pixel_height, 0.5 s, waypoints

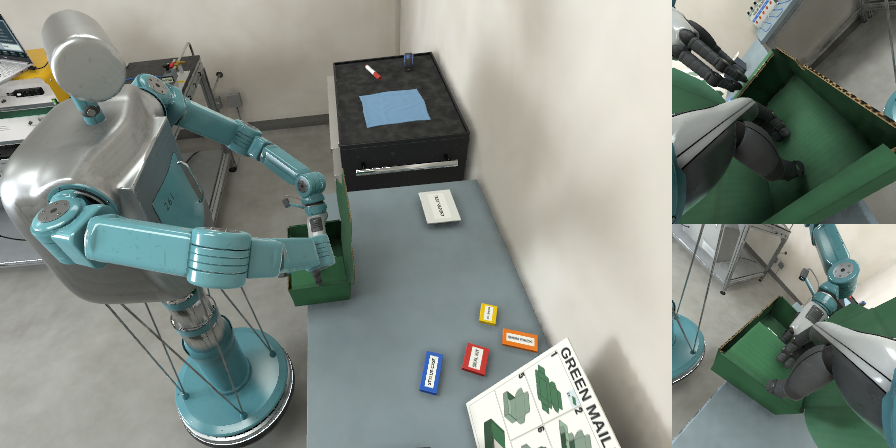R -131 884 709, 0 100 -1, -9 1 100, 31, tips 15 24 125, 21 69 125, 4 70 126. L -135 970 845, 7 100 0, -12 1 99, 44, tips 15 -16 124, 21 -73 125, 4 -76 125. Base. Camera 988, -7 70 71, 100 9 0

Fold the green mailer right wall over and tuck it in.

R321285067500500500501t500500500i500501500m501500500 L320258000501500501497t500495500i500498501m500500500 B500500500
